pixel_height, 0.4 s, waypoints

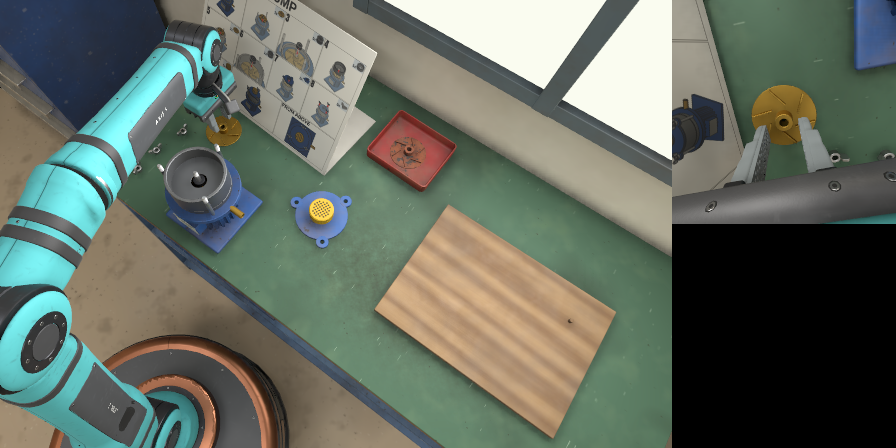R -241 877 596, 0 100 0, -55 0 -83, 33. Camera 922, 2 93 37, 100 -2 0

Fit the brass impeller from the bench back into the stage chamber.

R221125022500500500500
